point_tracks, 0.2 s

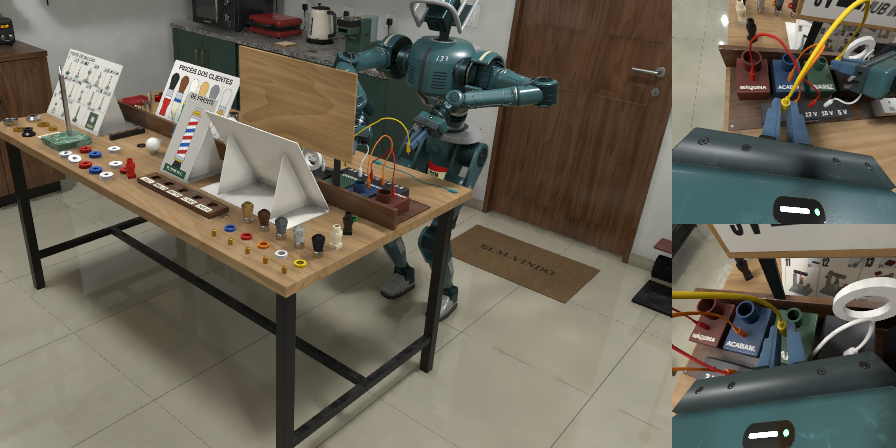R 35 -223 2116, -29 87 -41, -94 -18 29, 10. L 246 -259 2086, -69 71 -13, -54 -40 74, 10. Base. Camera 872, 4 -89 -44
0: (355.7, 126.8, 2.165)
1: (350.0, 156.6, 2.112)
2: (341.4, 155.2, 2.121)
10: (435.0, 118.6, 2.102)
11: (407.3, 142.3, 2.097)
12: (413.2, 145.1, 2.075)
base: (0.000, 0.000, 0.000)

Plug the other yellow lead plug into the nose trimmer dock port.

0: (355.4, 133.7, 2.176)
1: (348.2, 163.2, 2.124)
2: (342.6, 162.3, 2.130)
10: (434.7, 120.0, 2.104)
11: (408.1, 144.2, 2.095)
12: (412.0, 146.1, 2.081)
